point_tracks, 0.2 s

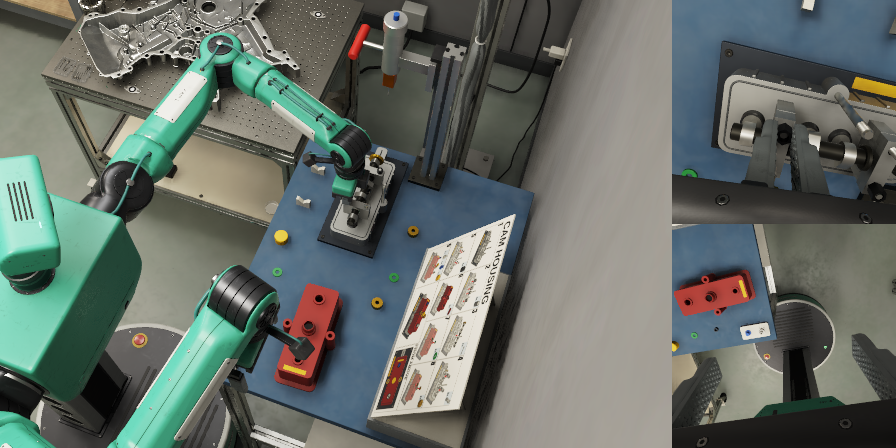R -125 200 1198, -1 48 88, -34 82 -45, 110. L 28 -65 1813, -1 48 88, 30 -84 46, 12. Base. Camera 1672, 1 -48 -88
0: (248.2, 322.3, 1.092)
1: (271.0, 313.9, 1.227)
2: (238.5, 388.4, 1.168)
10: (348.2, 168.0, 1.708)
11: (348.9, 190.0, 1.820)
12: (345.0, 201.1, 1.806)
base: (0.000, 0.000, 0.000)

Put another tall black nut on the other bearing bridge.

0: (248.3, 322.2, 1.093)
1: (271.1, 313.8, 1.227)
2: (238.6, 388.3, 1.168)
10: (348.5, 167.6, 1.709)
11: (349.5, 186.9, 1.825)
12: (344.9, 203.4, 1.803)
